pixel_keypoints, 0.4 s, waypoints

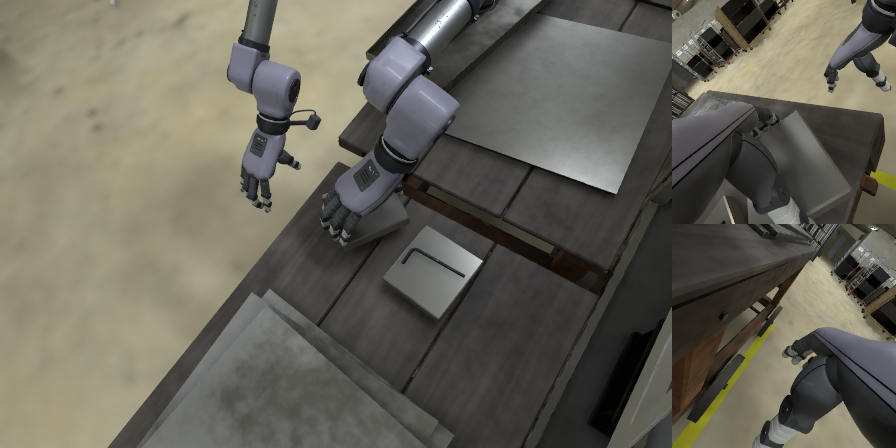R -121 -84 911, 18 44 88, -59 77 -26, 96, tips 15 -12 123, 26 105 124, 5 106 125, -16 106 122, -40 102 103. L 50 -30 725, 18 44 88, 92 -40 1, 96, tips 15 17 120, 27 -114 119, 5 -114 119, -17 -114 118, -41 -107 99. Base. Camera 1390, -18 -44 -88

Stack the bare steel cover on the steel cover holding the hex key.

R426393500 L515403466t501474505i499516505m500504501r500506502l500499500 B500500500
